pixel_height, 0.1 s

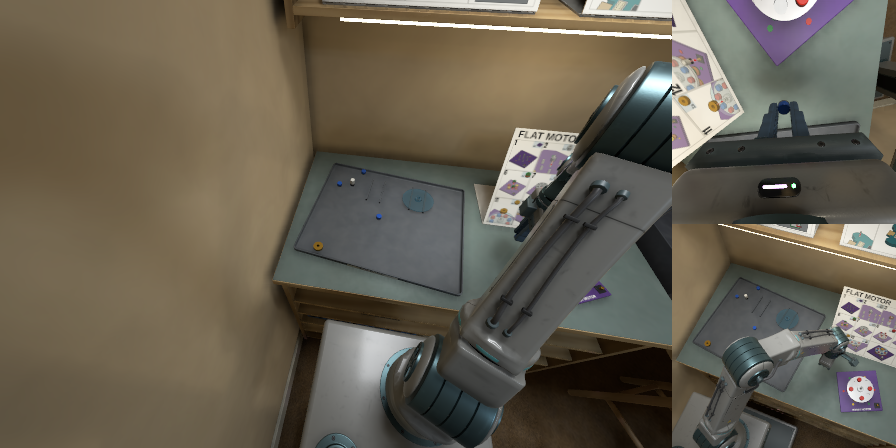R 504 571 393, 0 100 0, -34 0 -94, 17. Base. Camera 682, 0 80 60, 100 0 0

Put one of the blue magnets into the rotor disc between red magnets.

R546237113500516500495 B500500500
